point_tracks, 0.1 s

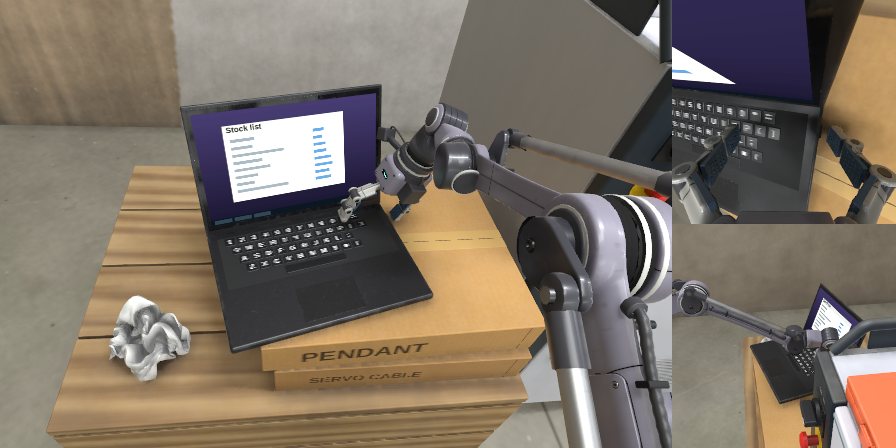R 60 -13 804, -43 57 70, 85 -1 53, 106. Camera 1368, 9 -68 -72
0: (402.4, 174.2, 0.720)
1: (338.7, 216.4, 0.771)
2: (393.8, 216.0, 0.838)

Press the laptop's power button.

0: (401.3, 173.6, 0.720)
1: (337.6, 215.8, 0.770)
2: (392.8, 215.5, 0.837)
